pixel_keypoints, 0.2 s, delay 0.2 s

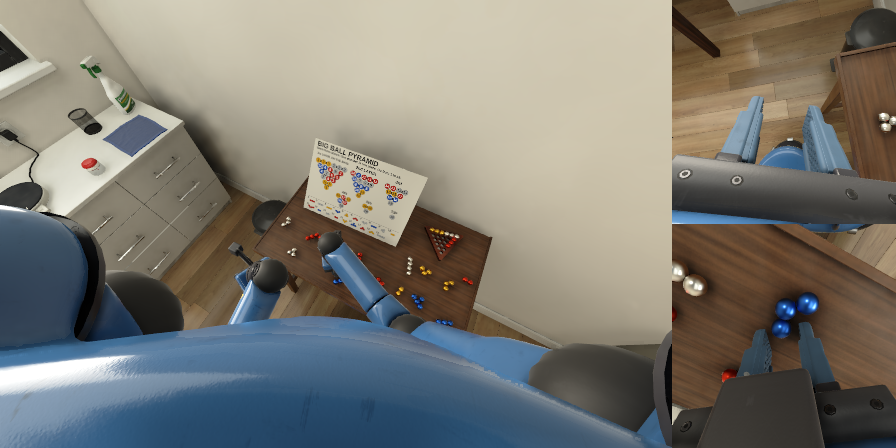R 19 178 910, 16 52 84, -98 18 7, 30. L -265 146 730, -54 14 83, 70 -47 53, 40. Base. Head 9 62. Camera 903, 0 -47 -88

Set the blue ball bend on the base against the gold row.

R499550500507569501502570499 L422573500 B500500500
